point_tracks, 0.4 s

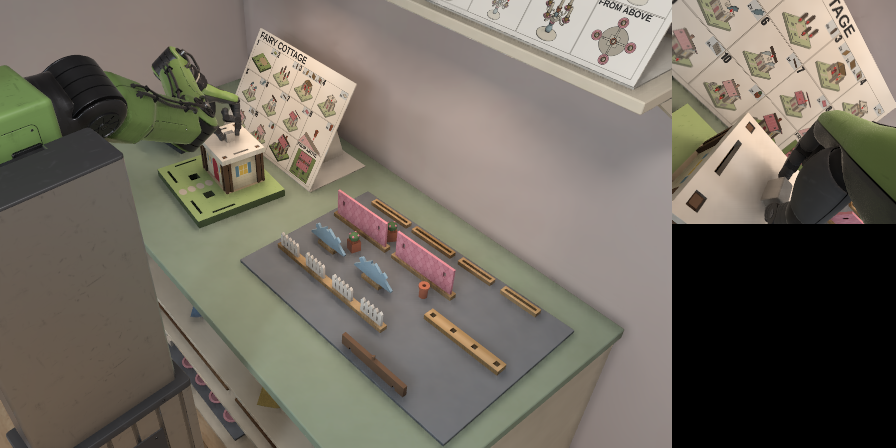R -268 -229 1658, 17 91 39, 83 -35 44, 15, tips 15 26 124, 15 67 125, 7 45 64, -10 43 56. Base. Camera 1859, 1 -77 -64
0: (216.5, 84.7, 1.611)
1: (221.9, 133.8, 1.650)
2: (234.3, 129.8, 1.666)
3: (0.015, 0.026, 0.124)
4: (0.015, 0.067, 0.125)
5: (0.007, 0.045, 0.064)
6: (-0.010, 0.043, 0.056)
base: (0.000, 0.000, 0.000)

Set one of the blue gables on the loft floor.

0: (215.2, 76.9, 1.596)
1: (221.9, 126.6, 1.635)
2: (234.2, 122.5, 1.650)
3: (0.015, 0.027, 0.124)
5: (0.007, 0.044, 0.070)
6: (-0.010, 0.040, 0.065)
